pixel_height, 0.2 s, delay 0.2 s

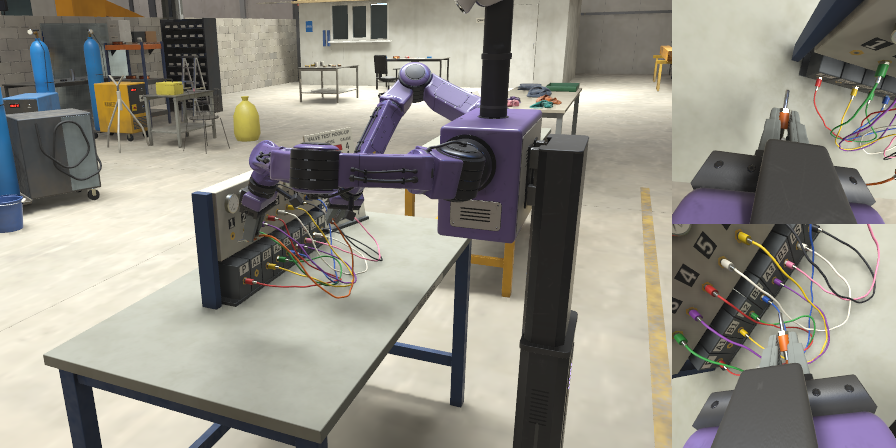R -21 517 1680, -37 75 55, 92 19 36, 15. L -224 481 1439, -29 94 20, 37 -8 92, 15. Base. Camera 729, -1 30 95, 100 2 0

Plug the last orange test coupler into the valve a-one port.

R310211228492457512486 L258228243514500520486 B500500500
